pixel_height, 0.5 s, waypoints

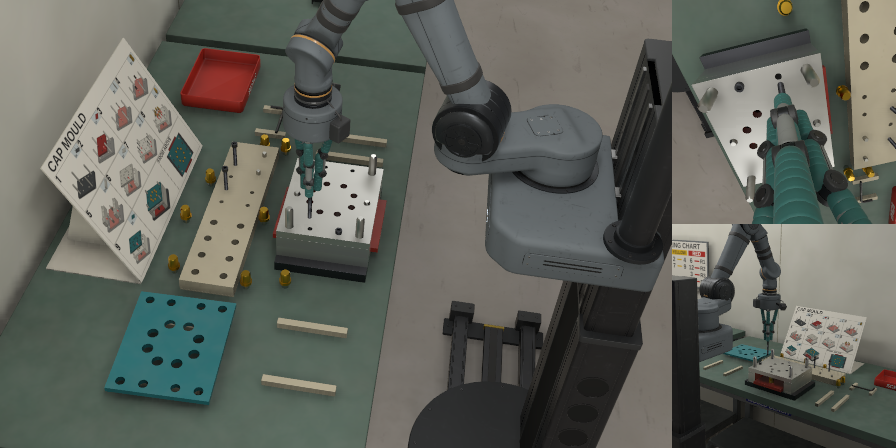R -4 1106 1237, 0 100 0, -93 0 -35, 12. Base. Camera 1304, 3 70 72, 100 -4 0

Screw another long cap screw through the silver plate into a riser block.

R310202154502499499497 B500500500
